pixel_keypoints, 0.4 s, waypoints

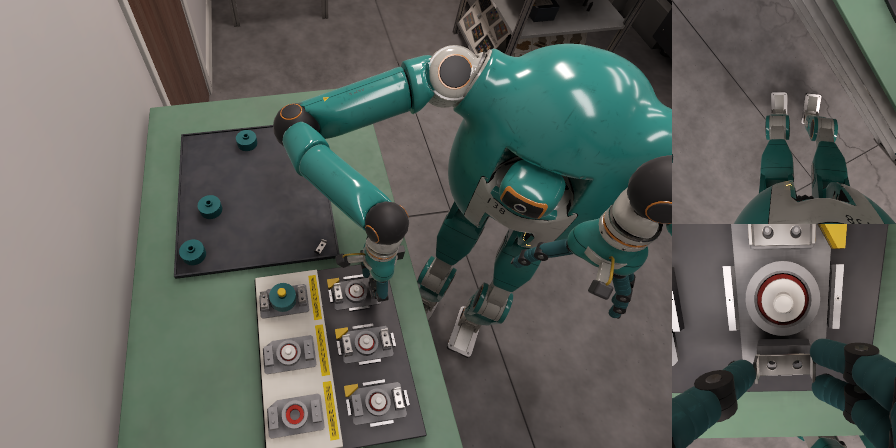R 81 122 925, -1 52 85, -19 -84 51, 32, tips 0 -25 146, 12 23 147, -12 24 147. L 353 88 665, 0 53 85, -87 -42 26, 126, tips 0 75 145, 12 -74 147, -12 -74 147. Base. Camera 916, 1 -53 -85

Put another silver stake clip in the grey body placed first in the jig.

R544545501540596506536573497t500502500i500498500m500498500 L771527500
